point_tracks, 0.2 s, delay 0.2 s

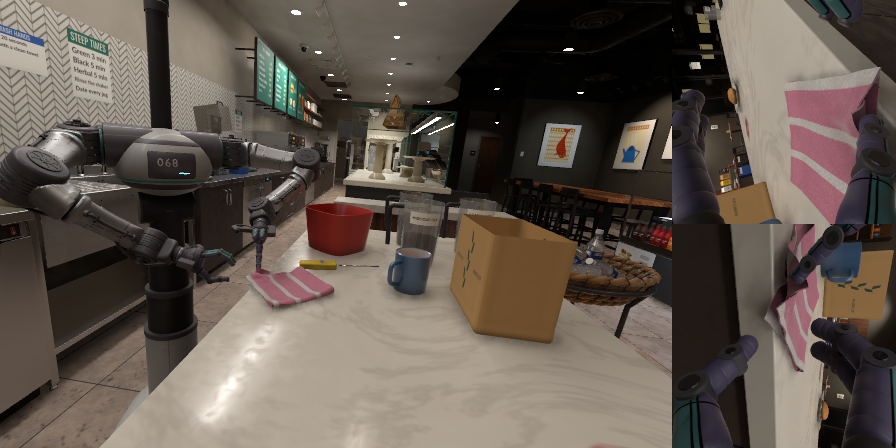R -245 105 699, 92 34 21, 38 -91 -17, 30, tips 0 -21 96, 8 20 97, -8 20 97. L -178 66 707, 14 58 -80, -14 81 57, 83, tips 0 50 96, 8 -49 97, -8 -49 97. Camera 1176, 8 -97 -22
0: (172.5, 252.4, 0.673)
1: (223.5, 279.0, 0.703)
2: (230.4, 259.6, 0.695)
3: (0.000, -0.021, 0.096)
4: (0.008, 0.020, 0.097)
5: (-0.008, 0.020, 0.097)
10: (260.0, 221.6, 0.803)
11: (257.4, 268.3, 0.736)
12: (257.2, 234.1, 0.677)
13: (0.000, 0.050, 0.096)
14: (0.008, -0.049, 0.097)
15: (-0.008, -0.049, 0.097)

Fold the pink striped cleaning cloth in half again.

0: (177.9, 253.1, 0.678)
1: (228.3, 279.4, 0.708)
2: (235.2, 260.3, 0.699)
10: (259.9, 221.5, 0.802)
11: (257.3, 268.1, 0.736)
12: (257.1, 234.1, 0.677)
14: (0.008, -0.048, 0.097)
15: (-0.008, -0.048, 0.097)
